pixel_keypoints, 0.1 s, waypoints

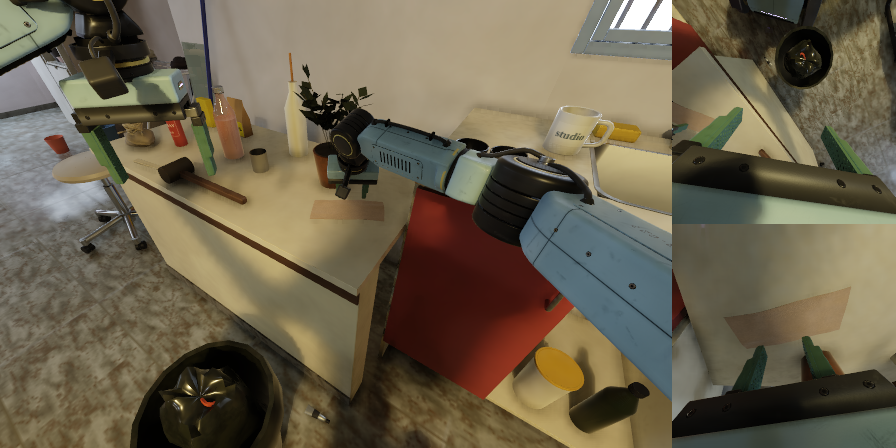R 41 -80 701, 3 43 90, -100 -3 5, 50. L -242 -78 386, 0 77 64, -98 13 -15, 110. Camera 1220, 0 -77 -64

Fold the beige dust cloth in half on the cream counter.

R515419546527460539501459539 L288276500
